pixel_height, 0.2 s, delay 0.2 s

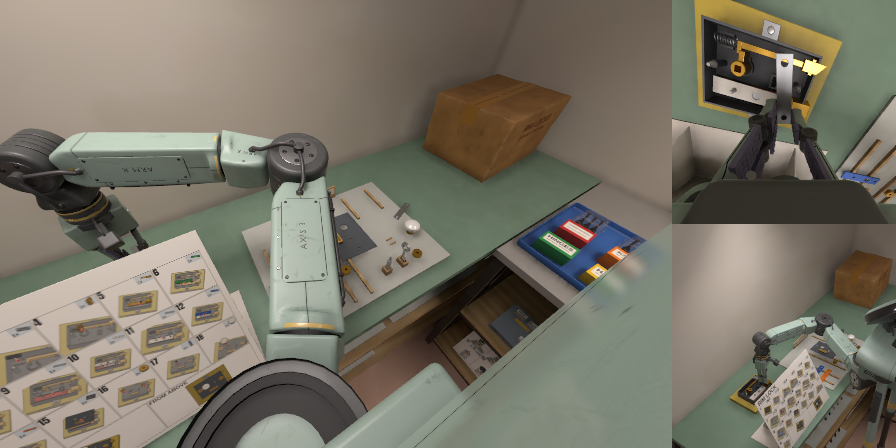R -419 439 292, 0 100 0, 68 0 73, 17. Base. Head -30 48. Camera 542, 0 74 67, 100 0 0

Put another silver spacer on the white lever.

R133262103500537501494 B500500500
